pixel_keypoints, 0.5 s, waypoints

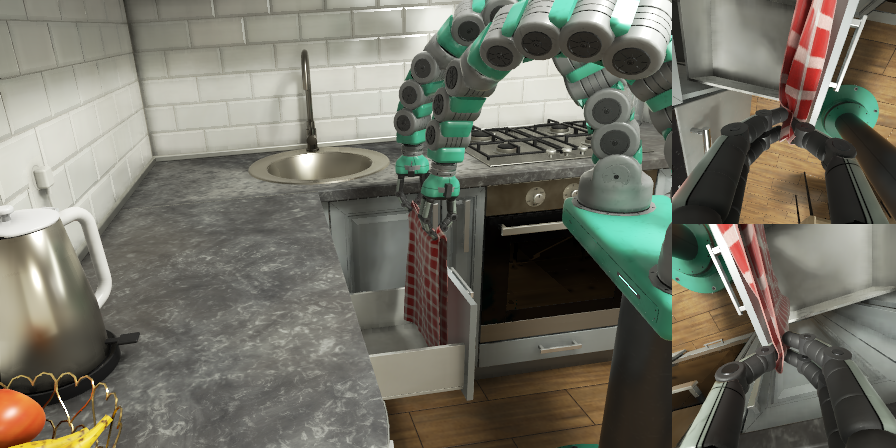R 216 -55 1495, 5 93 36, -99 0 12, 0, tips 0 -7 147, 12 6 147, -12 5 148. L 244 19 1294, -6 94 35, 96 -5 28, 0, tips 0 9 146, 12 -4 148, -12 -5 147. Camera 1324, -6 -93 -36

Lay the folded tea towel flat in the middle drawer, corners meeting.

R587429513591488512584488512t500515493i500490496m500487494 L618463514617531514608532513t500487494i500511495m500509496
